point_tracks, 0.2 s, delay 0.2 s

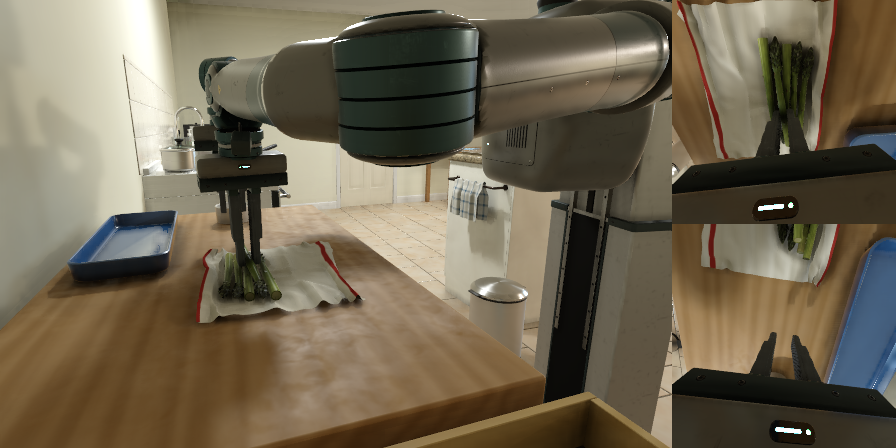R -218 -38 844, 2 97 25, -95 9 -28, 28. L -143 52 649, -1 94 34, -92 12 -37, 12. Base. Camera 235, -2 -97 -24
0: (227.4, 147.6, 0.814)
1: (243.7, 204.2, 0.851)
2: (220.4, 205.9, 0.837)
10: (242.1, 183.3, 0.608)
11: (237.2, 256.6, 0.643)
12: (257.2, 253.6, 0.655)
base: (0.000, 0.000, 0.000)

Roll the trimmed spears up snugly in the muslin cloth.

0: (227.4, 147.6, 0.814)
1: (243.8, 204.2, 0.850)
2: (220.4, 205.9, 0.837)
10: (240.2, 175.2, 0.615)
11: (236.5, 249.9, 0.641)
12: (255.2, 247.5, 0.652)
